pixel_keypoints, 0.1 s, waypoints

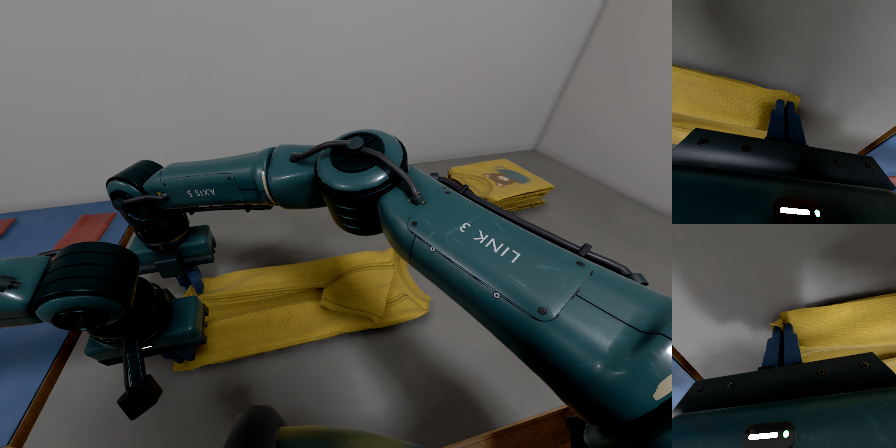R -259 115 491, 0 78 63, 97 -16 19, 3. L -224 190 396, -4 66 75, -97 16 -19, 2. Base. Head -14 39. Camera 1194, 0 -78 -63

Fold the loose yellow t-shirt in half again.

R333515491353590493364587491 L306640485341690489354685487 B500500500 E500501
